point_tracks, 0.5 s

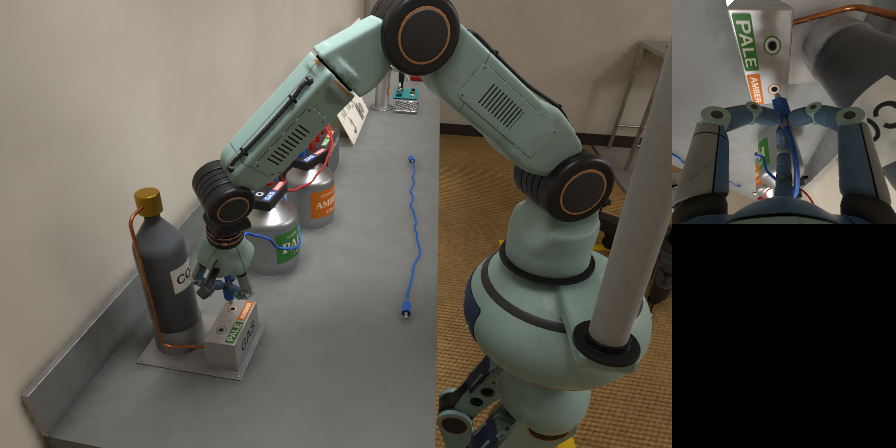R -203 117 875, -15 65 75, -73 -58 36, 13, tips 0 -15 132, 12 8 132, -12 7 133. Base. Camera 1516, 1 -85 -53
0: (225.0, 246.1, 0.785)
1: (232.5, 290.6, 0.869)
2: (221.2, 279.7, 0.881)
3: (0.000, -0.015, 0.132)
4: (0.012, 0.008, 0.132)
5: (-0.012, 0.007, 0.133)
base: (0.000, 0.000, 0.000)

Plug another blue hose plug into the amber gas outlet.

0: (227.5, 250.2, 0.792)
1: (232.4, 292.2, 0.878)
2: (225.5, 285.6, 0.885)
3: (0.000, -0.005, 0.126)
4: (-0.002, -0.001, 0.121)
5: (0.003, -0.001, 0.121)
